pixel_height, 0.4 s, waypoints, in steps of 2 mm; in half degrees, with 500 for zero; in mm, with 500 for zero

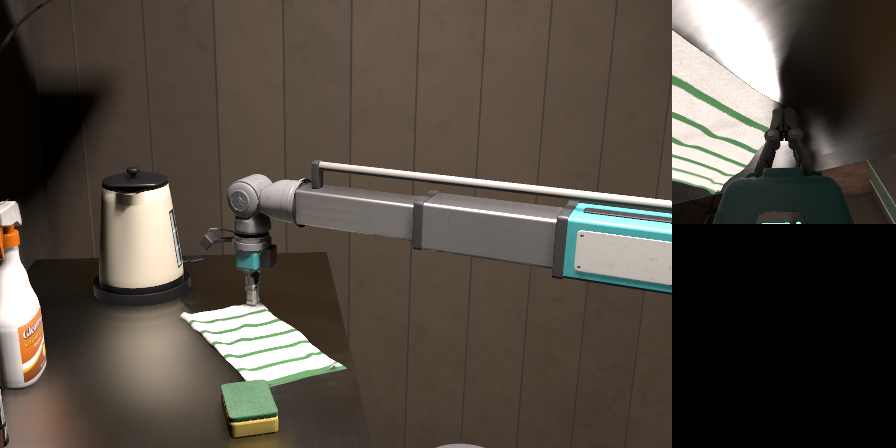R -149 563 1353, -1 100 0, 34 0 94, 0. Camera 1486, 0 30 96, 100 0 0

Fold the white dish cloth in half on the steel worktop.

R252298462504500511500
